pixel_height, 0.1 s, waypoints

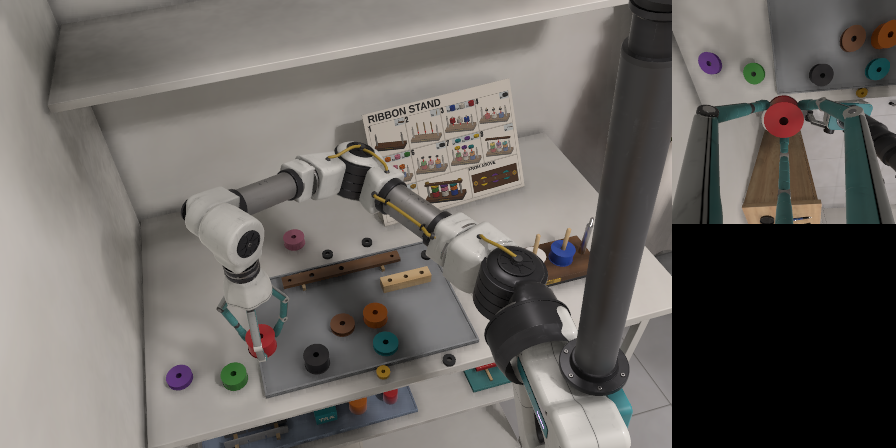R -205 947 659, 0 100 0, 94 0 -35, 49, tips 0 -31 198, 26 15 199, -27 16 199. Base. Camera 1133, -5 70 71, 100 7 0

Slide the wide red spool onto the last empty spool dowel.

R261340187500500500486t500518496i476487492m524486492 B477502430
